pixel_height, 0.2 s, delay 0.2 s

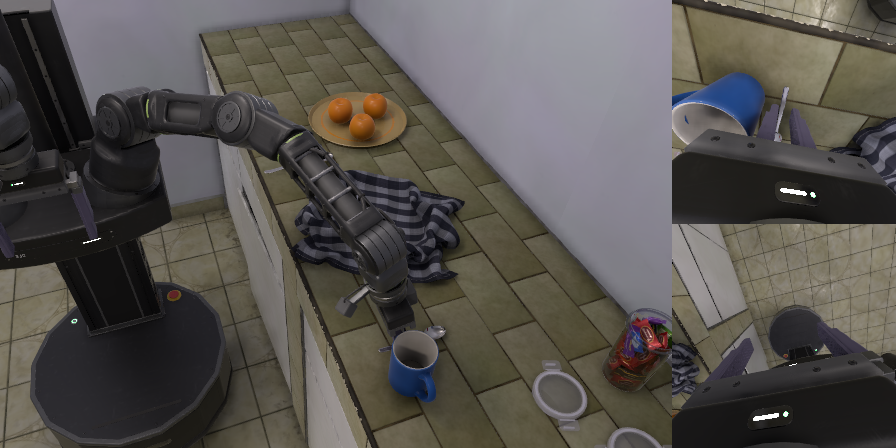R -434 611 589, 0 100 0, -94 0 -35, 110. L 132 846 577, 21 98 7, -31 0 95, 21. Camera 879, 2 70 72, 100 -2 0

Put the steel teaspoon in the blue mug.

R050237267500500500500 L398336029501501498500
